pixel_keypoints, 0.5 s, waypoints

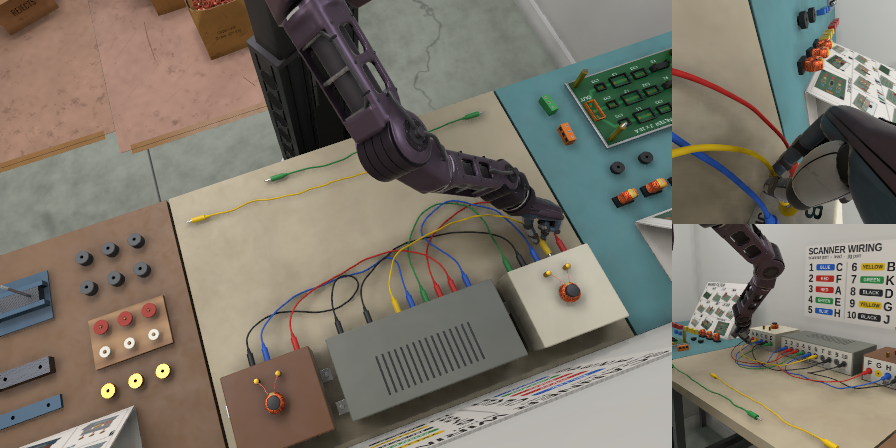R 419 28 962, 24 82 52, 94 -33 8, 0, tips 13 31 105, 14 46 106, 5 37 56, -8 34 51, -18 33 46. Base. Camera 965, -5 -36 -93

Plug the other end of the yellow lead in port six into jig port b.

R703447496t501510497i502489496m500501498r500501497l500501499 B500500500
